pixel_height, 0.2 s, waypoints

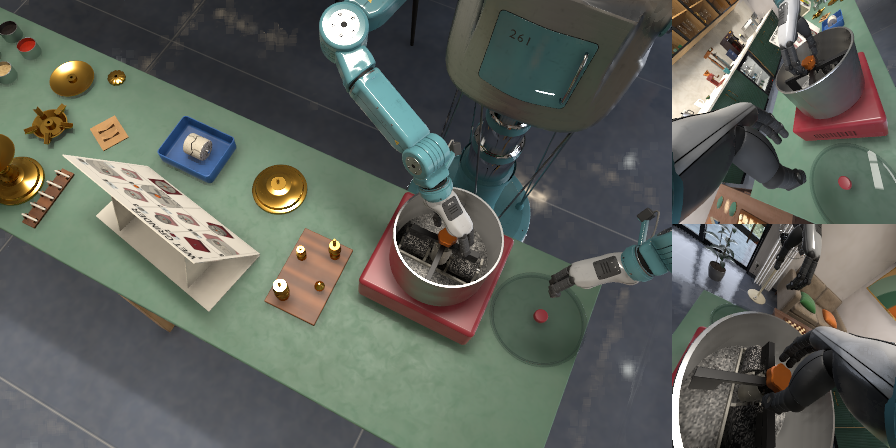R 224 1107 460, -1 100 0, 56 0 -83, 56, tips 15 11 125, 21 82 125, 4 82 125. L 455 1076 339, 0 100 -1, 99 0 16, 56, tips 15 -11 124, 21 -82 125, 4 -82 125. Base. Camera 1360, -1 92 40, 100 2 0

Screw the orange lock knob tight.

R448234253500465500499t500500499i500500500m500500500 L572284284500500500499t500499500i500501500m500500500
